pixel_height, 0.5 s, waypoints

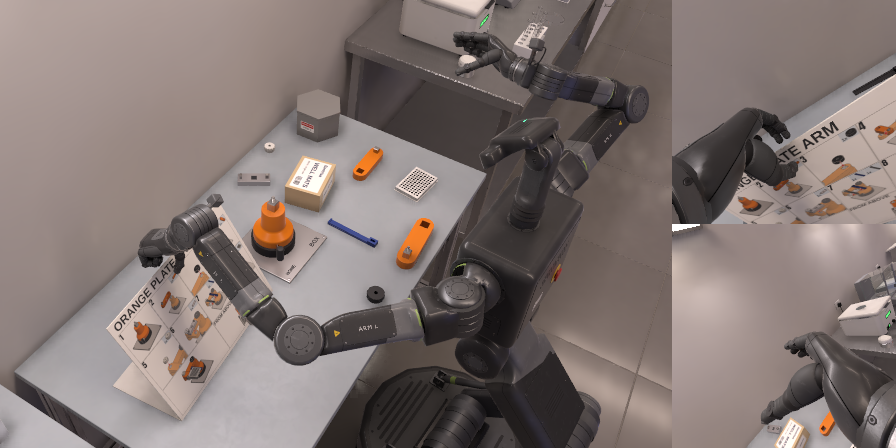R 354 862 1396, -96 26 10, 5 -21 98, 96, tips 15 -12 123, 21 106 124, 4 106 125, -13 107 122, -28 104 102. L -302 1167 954, 0 100 0, 90 0 -43, 38, tips 15 -21 124, 24 -73 125, 7 -73 125, -10 -41 66, -21 -39 60. Base. Camera 1423, 5 73 69, 100 -7 0

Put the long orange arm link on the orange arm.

R458053561 L166263257500500500485t500492500i500508500m500508500r500500500l501500500
